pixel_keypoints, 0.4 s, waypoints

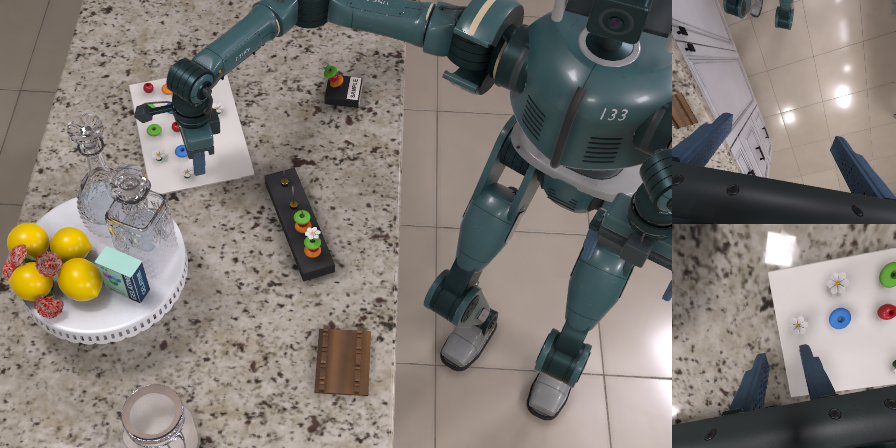R -258 -118 1838, -6 58 81, -32 -78 54, 35. L 406 64 1379, 0 57 82, 84 45 -31, 110. Base. Camera 1526, 0 -56 -83

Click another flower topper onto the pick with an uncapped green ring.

R340344517351423516345390517 L813494500 B500500500
